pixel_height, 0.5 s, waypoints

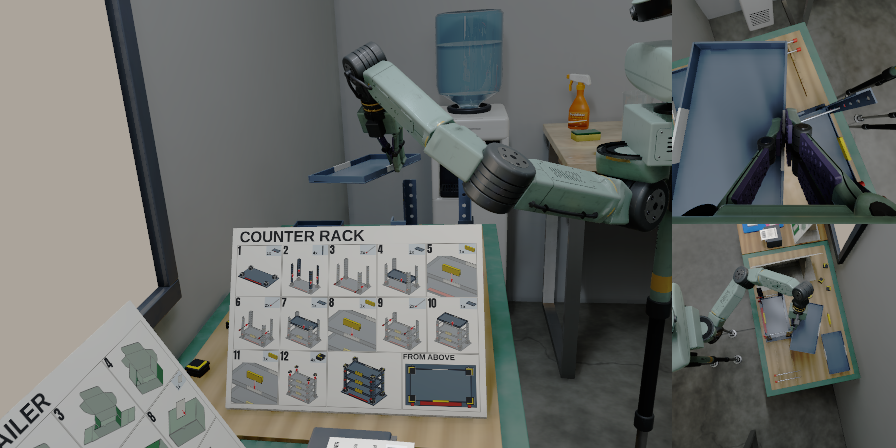R 109 336 1342, 24 90 37, 86 -2 -51, 3. Base. Camera 627, -2 33 94, 100 7 0

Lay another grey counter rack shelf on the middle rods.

R439159311509493501498 B500500500
